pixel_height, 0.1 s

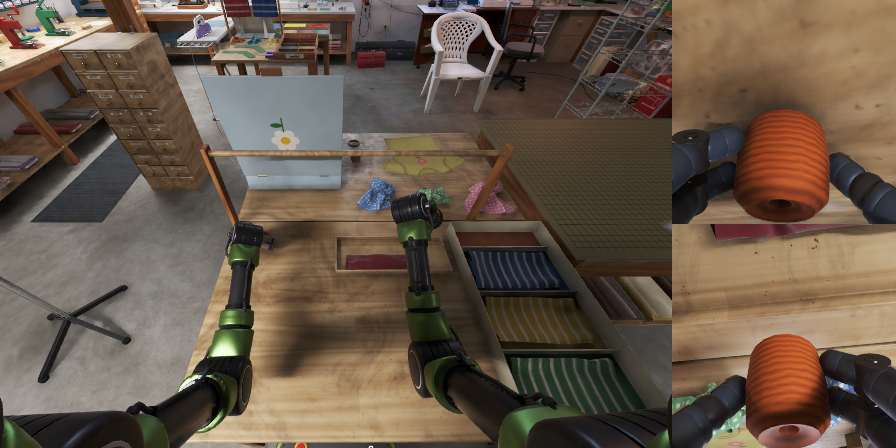R 254 651 577, 0 85 52, -100 0 0, 38, tips 0 -27 145, 12 28 146, -12 28 146. L -261 747 590, 20 85 49, -93 0 38, 45, tips 0 31 145, 12 -30 146, -12 -32 146. Base. Head 0 48. Camera 781, 0 74 67, 100 0 0

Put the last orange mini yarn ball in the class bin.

R412225130500500500485t500508498i500493498m500493499 L262237052500500500484t500491498i500506498m500507499 B500500500 E499500
